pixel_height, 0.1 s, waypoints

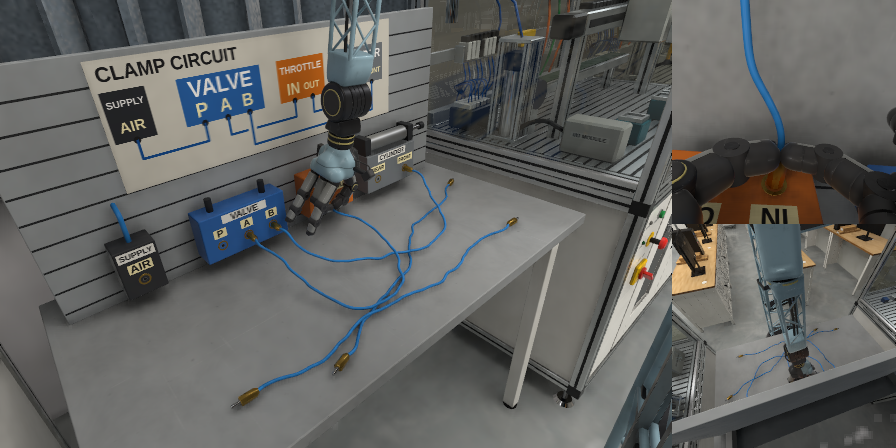R -42 487 903, -18 98 9, -69 -7 -72, 0, tips 0 -15 159, 30 95 177, 0 7 161, -30 108 170. Base. Camera 555, -3 51 86, 100 6 0

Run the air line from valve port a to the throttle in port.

R326206068501500501501t500511494i500500500m500484490r500500500 B500500500
